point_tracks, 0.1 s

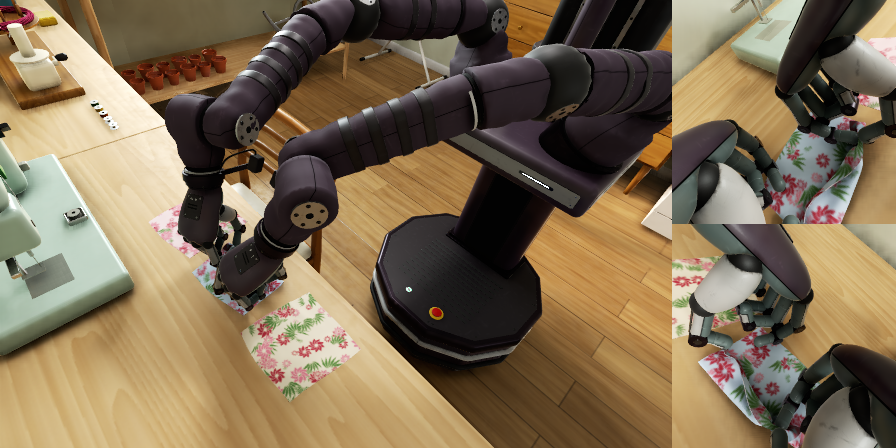R -189 49 709, 20 51 84, -35 84 -42, 0, tips 17 32 122, 18 46 123, 7 37 68, -9 35 60, -23 35 54. L -135 109 655, 4 55 84, 93 -33 17, 11, tips 16 -23 122, 16 -62 122, 7 -35 80, -9 -32 70, -22 -32 63. Camera 1335, 7 -69 -72
0: (203.3, 215.7, 0.609)
1: (237.4, 244.4, 0.713)
2: (232.5, 253.6, 0.705)
3: (0.017, 0.032, 0.122)
4: (0.018, 0.046, 0.123)
5: (0.007, 0.037, 0.068)
6: (-0.009, 0.035, 0.060)
7: (-0.023, 0.035, 0.054)
10: (240.1, 252.6, 0.554)
11: (265.9, 282.5, 0.657)
12: (248.7, 288.9, 0.652)
13: (0.016, -0.023, 0.122)
14: (0.016, -0.062, 0.122)
15: (0.007, -0.035, 0.080)
16: (-0.009, -0.032, 0.070)
17: (-0.022, -0.032, 0.063)

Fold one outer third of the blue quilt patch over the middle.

3: (0.017, 0.037, 0.120)
4: (0.019, 0.041, 0.121)
6: (-0.009, 0.034, 0.060)
10: (233.4, 256.6, 0.545)
11: (255.0, 291.2, 0.645)
12: (237.3, 297.5, 0.637)
14: (0.016, -0.061, 0.122)
15: (0.007, -0.036, 0.080)
17: (-0.022, -0.032, 0.062)
